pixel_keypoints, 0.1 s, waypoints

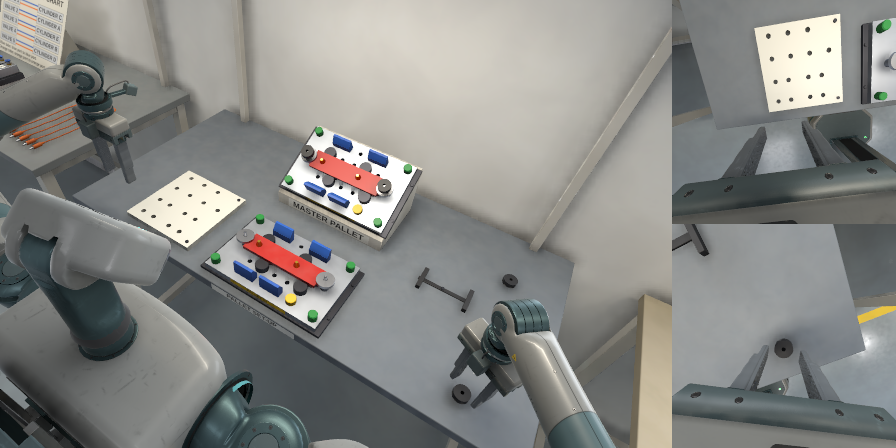R 274 341 849, -11 70 71, 47 66 -59, 56. L -546 -133 1024, -9 70 71, 85 42 -31, 66. Base. Camera 867, 9 -70 -71

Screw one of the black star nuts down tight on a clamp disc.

R650706507617721506641769506 L270359500296430500273411500 B500501500
